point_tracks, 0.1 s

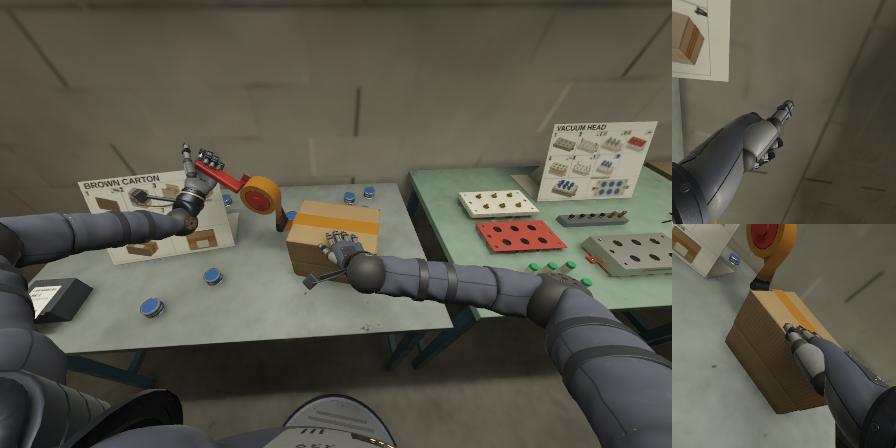R 11 124 631, -3 59 81, -24 -79 56, 31, tips 55 104 74, 27 146 94, 5 154 100, -18 145 97, -40 123 85. L -349 -217 625, 49 -84 -22, 33 42 -85, 0, tips 67 -95 80, 22 -47 74, 5 -41 69, -12 -38 67, -28 -41 69. Base. Head 9 47. Camera 1492, 0 -68 -73
0: (341.2, 245.8, 0.534)
1: (341.3, 276.3, 0.617)
2: (336.7, 259.5, 0.646)
3: (0.055, 0.104, 0.074)
4: (0.027, 0.146, 0.094)
5: (0.005, 0.154, 0.100)
6: (-0.018, 0.145, 0.097)
7: (-0.040, 0.123, 0.085)
10: (192.3, 182.4, 0.652)
11: (207.0, 144.2, 0.617)
12: (208.0, 143.3, 0.634)
13: (0.067, -0.095, 0.080)
14: (0.022, -0.047, 0.074)
15: (0.005, -0.041, 0.069)
16: (-0.012, -0.038, 0.067)
17: (-0.028, -0.041, 0.069)
base: (0.000, 0.000, 0.000)
head: (0.158, 0.820)

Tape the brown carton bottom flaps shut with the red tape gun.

0: (341.0, 246.2, 0.545)
1: (341.2, 276.1, 0.626)
2: (337.9, 264.7, 0.648)
3: (0.056, 0.104, 0.074)
4: (0.027, 0.146, 0.095)
5: (0.008, 0.133, 0.119)
6: (-0.018, 0.145, 0.098)
10: (177.5, 173.9, 0.639)
11: (190.7, 133.9, 0.604)
12: (192.3, 133.3, 0.621)
13: (0.066, -0.096, 0.080)
14: (0.023, -0.047, 0.070)
15: (0.005, -0.042, 0.065)
16: (-0.011, -0.039, 0.063)
17: (-0.028, -0.041, 0.067)
